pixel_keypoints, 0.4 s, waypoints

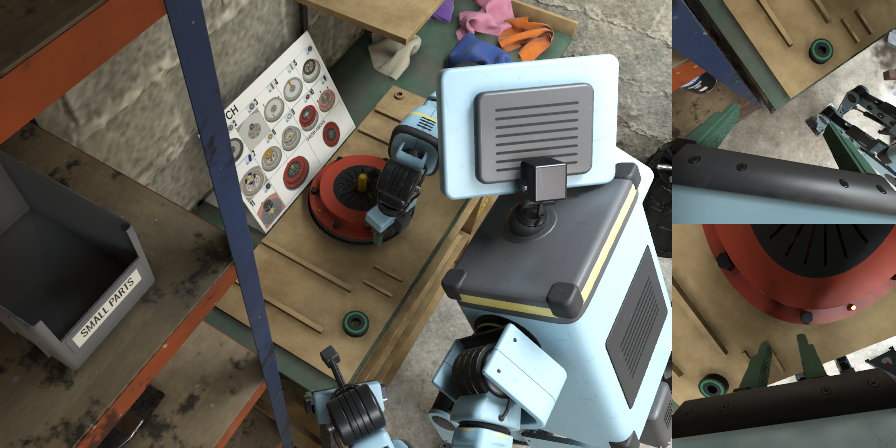R 109 24 1380, -7 53 85, 72 -56 41, 34. L 11 305 1107, -9 12 99, 98 -16 11, 110. Base. Camera 1237, 0 -57 -82

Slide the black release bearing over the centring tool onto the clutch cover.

R555496481535551479548522487 L512766500
